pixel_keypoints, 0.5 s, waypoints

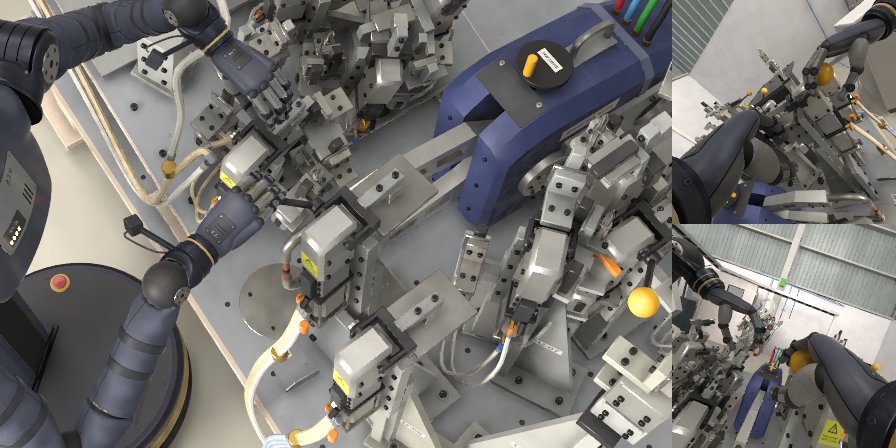R -140 -52 1602, 32 -35 88, 62 -63 -47, 39, tips 15 22 125, 21 74 126, 4 78 126, -13 77 122, -28 90 109. L -125 -181 1660, 28 63 73, -70 -38 60, 35, tips 15 -22 125, 21 -72 125, 4 -72 125, -12 -73 122, -28 -75 109. Camera 2157, 2 -42 -91

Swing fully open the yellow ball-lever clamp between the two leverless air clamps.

R375528533406481522419455518t500508500i500499500m500500500r500500500l500500500 L401261500t500500500i500500500m500500500r500500500l500500500
